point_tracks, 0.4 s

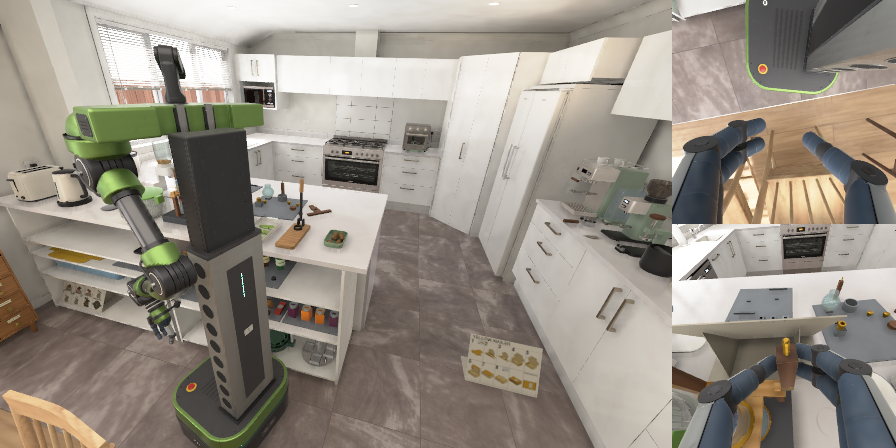R -816 -320 1648, 16 18 97, 98 11 -18, 13, tips 0 -13 144, 12 18 146, -12 18 146. L -669 448 1107, -4 90 43, 86 25 -44, 40, tips 0 29 145, 12 -28 146, -12 -28 146. Base. Camera 1675, 4 -90 -44
0: (182.3, 160.4, 1.531)
1: (193.9, 168.4, 1.651)
2: (198.9, 168.8, 1.645)
3: (0.000, -0.013, 0.144)
4: (0.012, 0.018, 0.146)
5: (-0.012, 0.018, 0.146)
10: (158.7, 313.3, 1.055)
11: (170.2, 339.7, 1.093)
12: (161.3, 333.2, 1.120)
13: (0.000, 0.029, 0.145)
14: (0.012, -0.028, 0.146)
15: (-0.012, -0.028, 0.146)
base: (0.000, 0.000, 0.000)

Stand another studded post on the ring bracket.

0: (177.5, 160.1, 1.539)
1: (191.5, 168.3, 1.656)
2: (194.3, 168.6, 1.651)
3: (0.000, 0.012, 0.131)
4: (0.012, -0.006, 0.136)
5: (-0.012, -0.006, 0.135)
10: (158.8, 313.3, 1.055)
11: (170.3, 339.7, 1.093)
12: (161.3, 333.2, 1.120)
14: (0.012, -0.027, 0.147)
15: (-0.012, -0.027, 0.147)
